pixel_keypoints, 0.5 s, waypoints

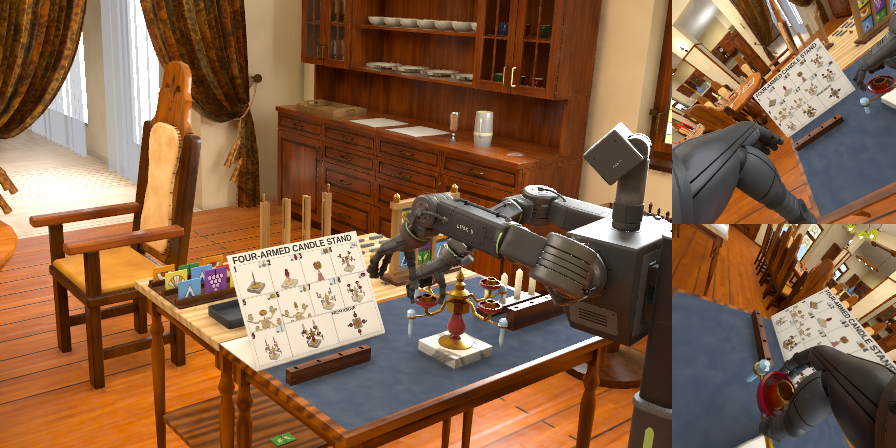R 231 191 1981, -3 96 27, -99 -7 11, 57, tips 13 6 105, 20 75 106, 5 75 105, -8 34 48, -18 34 44. L 131 118 1680, -2 96 28, 71 22 -67, 81, tips 13 10 103, 18 -89 104, 3 -90 105, -11 -90 102, -24 -88 86. Base. Camera 918, 3 -96 -28

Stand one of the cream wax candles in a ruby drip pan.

R595510496610580496574576497t500492500i500506500m500506500r500500507l500499504 L562501500577589500542571500 B500500500
